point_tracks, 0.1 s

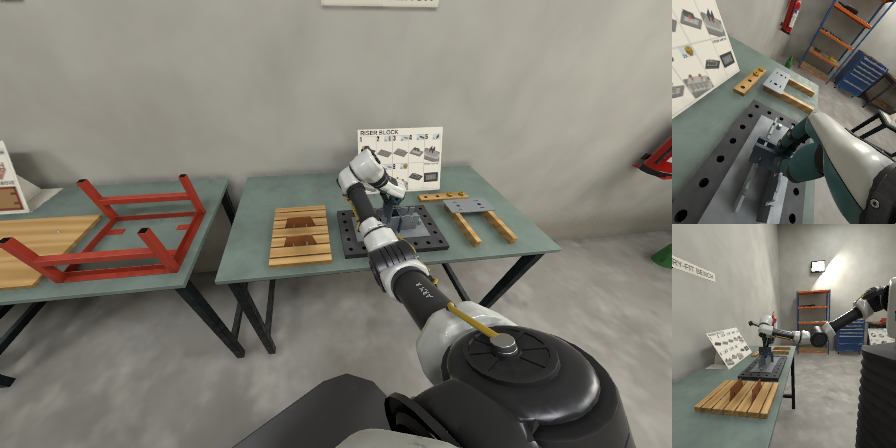R 196 -83 823, 3 57 82, 100 -9 3, 0, tips 15 38 124, 23 52 126, 6 53 125, -10 43 56, -22 42 51. Base. Head -32 42. Camera 636, 1 -73 -68
0: (394.7, 176.4, 0.724)
1: (385.7, 200.7, 0.822)
2: (391.1, 200.3, 0.823)
3: (0.015, 0.038, 0.124)
4: (0.023, 0.052, 0.126)
5: (0.006, 0.053, 0.125)
6: (-0.010, 0.043, 0.056)
7: (-0.022, 0.042, 0.051)
base: (0.000, 0.000, 0.000)
head: (-0.558, 0.732)

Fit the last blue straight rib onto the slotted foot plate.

0: (394.5, 177.9, 0.727)
1: (385.6, 201.9, 0.826)
2: (390.9, 201.4, 0.826)
3: (0.019, 0.056, 0.117)
4: (0.021, 0.042, 0.122)
5: (0.005, 0.046, 0.121)
6: (-0.010, 0.043, 0.055)
7: (-0.021, 0.041, 0.052)
